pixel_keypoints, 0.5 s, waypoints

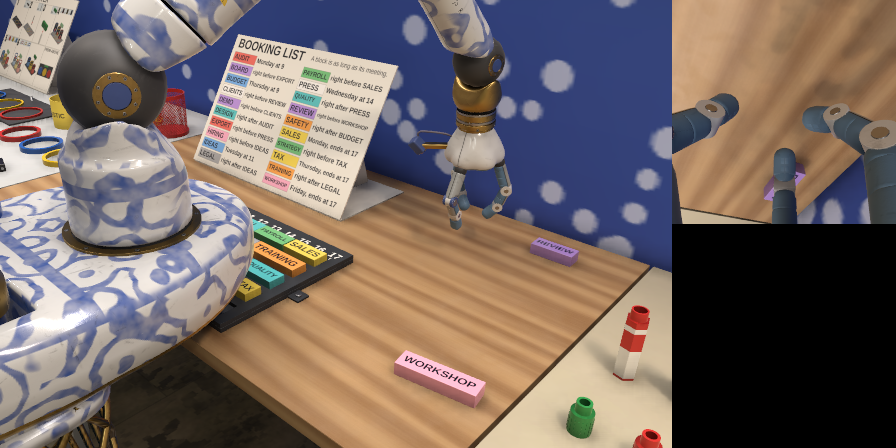R 225 -24 1048, 7 85 53, 67 -43 60, 47, tips 0 -45 146, 21 12 146, -21 13 147. Base. Camera 514, 1 -90 -44

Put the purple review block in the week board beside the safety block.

R731400496714510496731486494i500500500m500500500 B500500500
